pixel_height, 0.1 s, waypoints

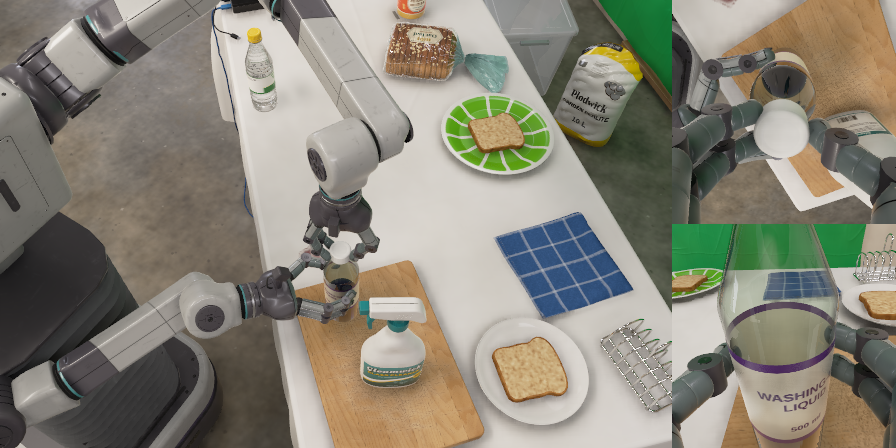R -11 916 513, 92 21 33, 33 1 -94, 54, tips 0 -37 145, 12 34 146, -12 35 146. L -7 816 514, -1 100 0, 96 1 -28, 26, tips 0 22 144, 12 -21 146, -12 -21 146. Camera 1046, -2 82 57, 100 2 0

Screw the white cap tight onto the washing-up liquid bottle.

R338281130499499500486t500528493i500477493m500477494 L341250231500500500485t500477491i500519493m500519493
